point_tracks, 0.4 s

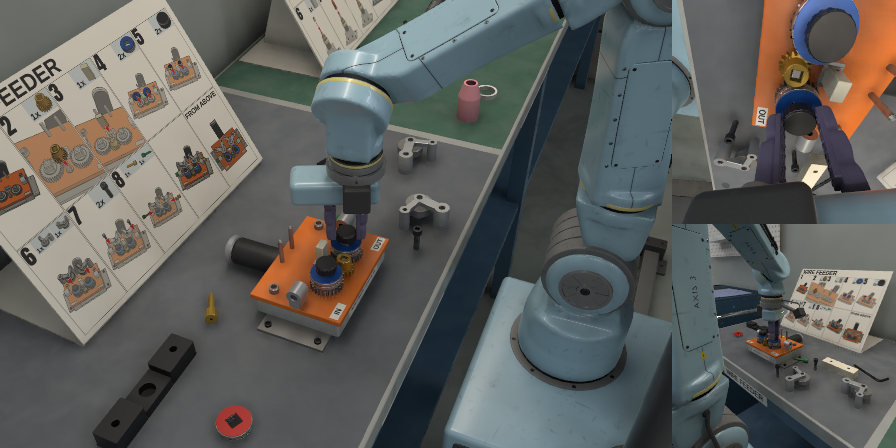R 25 6 921, 2 75 66, -100 2 1, 25. Camera 698, -3 -75 -66
0: (354.9, 148.9, 0.843)
1: (373.0, 227.2, 0.921)
2: (337.2, 227.8, 0.922)

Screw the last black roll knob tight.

0: (354.0, 151.5, 0.839)
1: (367.6, 233.4, 0.913)
2: (341.6, 226.4, 0.923)
